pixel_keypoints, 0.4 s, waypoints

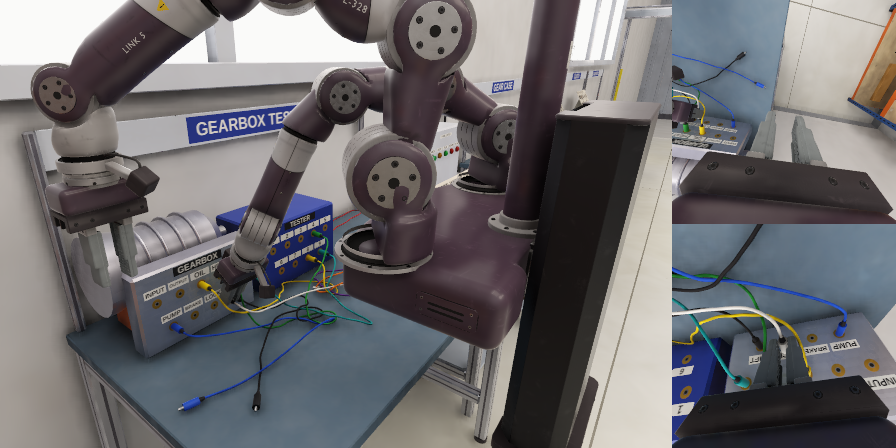R -230 155 908, -41 68 61, -62 28 -73, 12. L -291 61 550, 1 93 36, -61 29 -74, 25. Base. Camera 1431, 0 -93 -36

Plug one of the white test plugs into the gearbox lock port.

R408562514397609508390615518 L260436499262578500296559500 B500501500
